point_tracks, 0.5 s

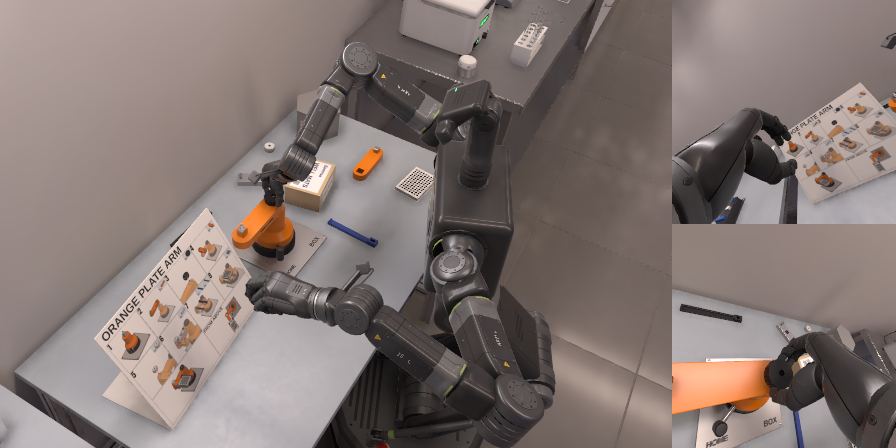R -163 -74 1759, -6 69 72, -45 -66 60, 39, tips 15 19 124, 24 74 125, 6 72 125, -10 43 56, -22 42 51. L -137 151 1293, -54 41 73, 74 64 19, 30, tips 15 -24 124, 24 -69 126, 6 -69 125, -10 -40 66, -22 -40 59. Base. Camera 1423, 7 -68 -73
0: (272.8, 160.4, 1.672)
1: (277.7, 202.1, 1.741)
2: (268.7, 187.7, 1.776)
3: (0.015, 0.019, 0.124)
4: (0.024, 0.074, 0.125)
5: (0.006, 0.072, 0.125)
6: (-0.010, 0.043, 0.056)
7: (-0.022, 0.042, 0.051)
10: (295.1, 279.4, 1.205)
11: (274.0, 308.6, 1.297)
12: (254.4, 292.7, 1.288)
13: (0.015, -0.024, 0.124)
14: (0.024, -0.069, 0.126)
15: (0.006, -0.069, 0.125)
16: (-0.010, -0.040, 0.066)
17: (-0.022, -0.040, 0.059)
base: (0.000, 0.000, 0.000)

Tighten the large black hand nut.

0: (272.3, 160.8, 1.669)
1: (267.2, 199.8, 1.742)
2: (277.6, 190.5, 1.769)
3: (0.020, 0.042, 0.119)
4: (0.023, 0.062, 0.123)
5: (0.006, 0.061, 0.122)
10: (295.0, 279.8, 1.204)
11: (273.8, 308.9, 1.297)
12: (254.2, 293.1, 1.287)
13: (0.015, -0.024, 0.125)
